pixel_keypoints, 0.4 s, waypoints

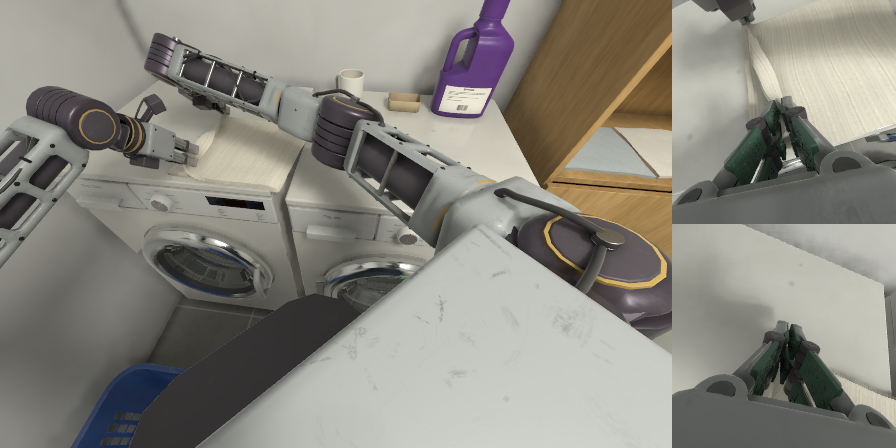R -329 -350 750, 3 -10 99, 100 5 -3, 3. L -347 -163 601, 12 -5 99, 98 16 -12, 7. Camera 422, 0 -63 -78

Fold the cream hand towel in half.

R364294504380321504394321503 L308377506359398504344395506
